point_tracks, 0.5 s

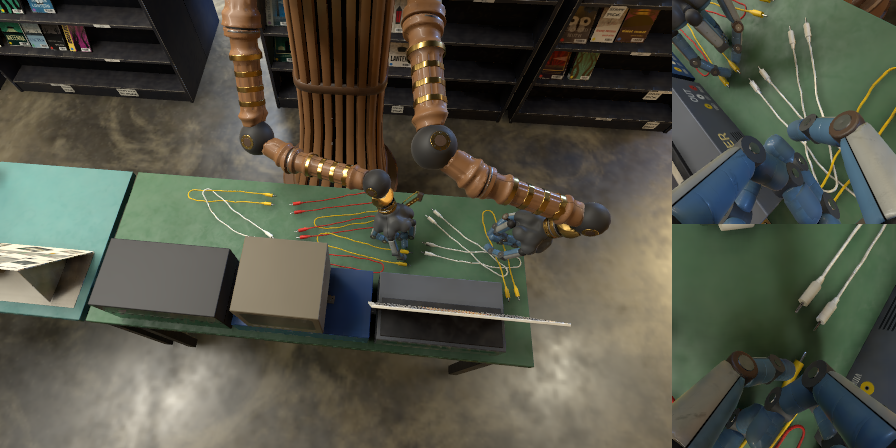R 228 70 1333, 40 66 64, -30 75 -59, 16, tips 0 3 171, -26 0 114, 0 39 183, -34 0 132. L 463 47 1202, -53 21 82, 27 -88 40, 21, tips 0 19 176, -25 0 114, 0 -22 179, 12 0 157. Base. Camera 2061, -3 -41 -91
0: (392.9, 220.2, 1.256)
1: (405.0, 240.0, 1.344)
2: (402.8, 248.5, 1.322)
3: (0.000, 0.003, 0.171)
4: (-0.026, 0.000, 0.114)
5: (0.000, 0.039, 0.183)
6: (-0.034, 0.000, 0.132)
10: (527.4, 231.1, 1.103)
11: (490.9, 232.7, 1.210)
12: (489.3, 245.0, 1.194)
13: (0.000, 0.019, 0.176)
14: (-0.025, 0.000, 0.114)
15: (0.000, -0.022, 0.179)
16: (0.012, 0.000, 0.157)
base: (0.000, 0.000, 0.000)

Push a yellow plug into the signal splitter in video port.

0: (392.8, 221.3, 1.260)
1: (405.1, 239.2, 1.351)
2: (402.4, 250.3, 1.324)
3: (0.000, 0.003, 0.170)
5: (-0.003, 0.048, 0.185)
6: (-0.034, 0.001, 0.133)
10: (527.4, 231.3, 1.103)
11: (491.0, 232.9, 1.210)
12: (489.4, 245.2, 1.194)
14: (-0.025, 0.000, 0.113)
16: (0.014, 0.000, 0.155)
